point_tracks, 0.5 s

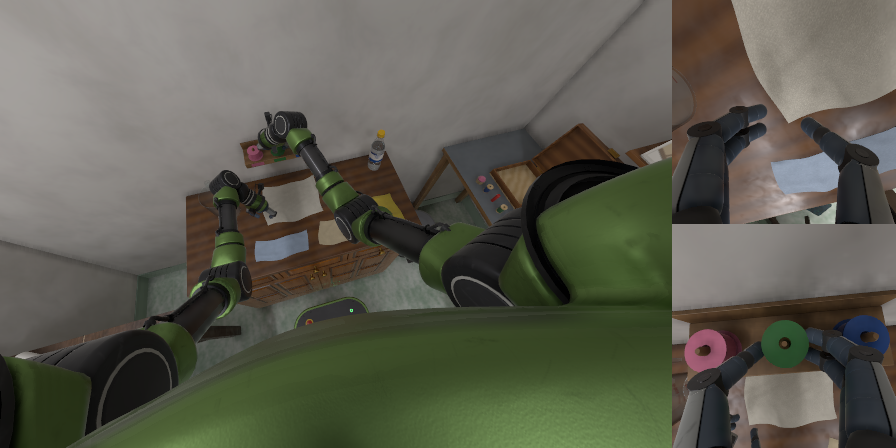R -233 -301 866, -14 -13 98, 96 -25 11, 40, tips 0 -28 145, 12 30 147, -12 28 146. L -301 -39 945, -2 33 94, 97 22 -6, 37, tips 0 27 145, 12 -27 146, -12 -27 146. Base. Camera 1052, 0 -41 -91
0: (270.5, 137.6, 0.749)
1: (267.2, 146.8, 0.863)
2: (282.5, 143.5, 0.870)
3: (0.000, -0.028, 0.145)
4: (0.012, 0.030, 0.147)
5: (-0.012, 0.028, 0.146)
10: (254.6, 201.8, 0.832)
11: (270.0, 215.3, 0.943)
12: (257.1, 212.4, 0.946)
13: (0.000, 0.027, 0.145)
14: (0.012, -0.027, 0.146)
15: (-0.012, -0.027, 0.146)
base: (0.000, 0.000, 0.000)

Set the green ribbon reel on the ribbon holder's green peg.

0: (271.3, 139.6, 0.757)
1: (265.7, 148.9, 0.871)
2: (285.1, 144.7, 0.879)
3: (0.000, -0.039, 0.145)
4: (0.012, 0.039, 0.147)
5: (-0.012, 0.038, 0.146)
10: (254.5, 201.9, 0.831)
11: (270.0, 215.4, 0.943)
12: (257.0, 212.4, 0.946)
13: (0.000, 0.028, 0.145)
